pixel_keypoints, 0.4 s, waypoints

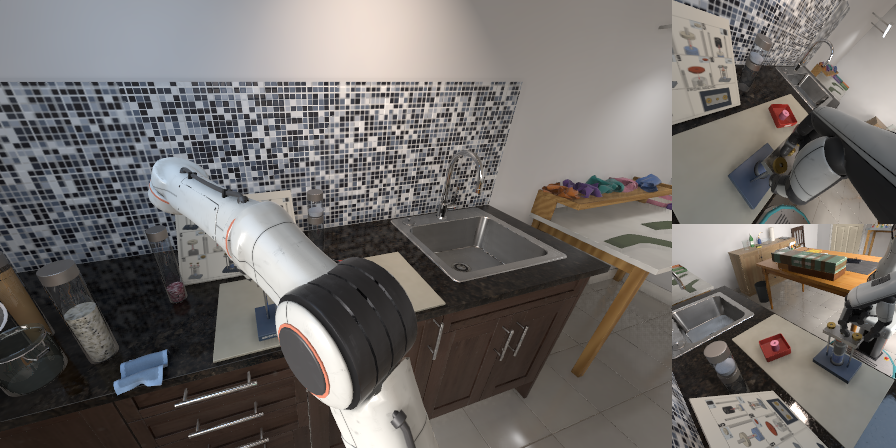R -189 113 704, 1 89 46, 77 -30 56, 21, tips 21 37 176, 22 97 178, 9 62 100, -14 57 91, -31 56 80. Camera 618, 0 -89 -46

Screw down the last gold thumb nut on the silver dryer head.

R419502499421570497429559503t500500500i500500500m499500505r500500503l501500504
